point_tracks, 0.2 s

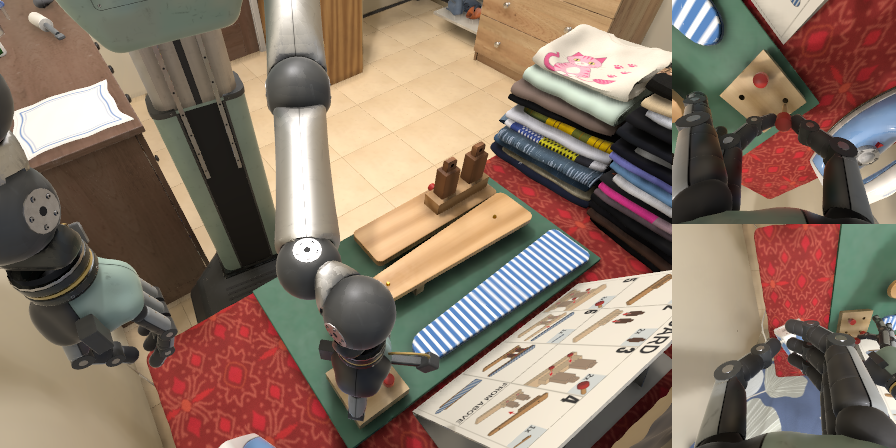R -226 140 472, 7 64 77, 83 -46 31, 6, tips 0 -13 145, 23 11 146, 0 11 146, -23 11 146. L 40 243 614, 6 64 76, -20 76 -62, 12, tips 0 15 144, 23 -89 140, 0 -14 146, -23 -78 145. Camera 730, -6 -64 -76
0: (80.8, 292.0, 0.380)
1: (126.4, 351.8, 0.468)
2: (148.4, 339.5, 0.476)
3: (0.000, -0.013, 0.145)
4: (0.023, 0.011, 0.146)
5: (0.000, 0.011, 0.146)
6: (-0.023, 0.011, 0.146)
10: (360.2, 353.8, 0.523)
11: (359.9, 397.0, 0.604)
12: (363.3, 375.4, 0.624)
13: (0.000, 0.015, 0.144)
14: (0.023, -0.089, 0.140)
15: (0.000, -0.014, 0.146)
16: (-0.023, -0.078, 0.145)

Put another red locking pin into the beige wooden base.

0: (80.9, 291.8, 0.380)
1: (126.2, 351.7, 0.468)
2: (148.5, 339.3, 0.476)
10: (360.0, 352.3, 0.523)
11: (360.8, 392.1, 0.608)
12: (363.0, 378.7, 0.620)
13: (0.000, -0.005, 0.134)
15: (0.000, 0.016, 0.129)
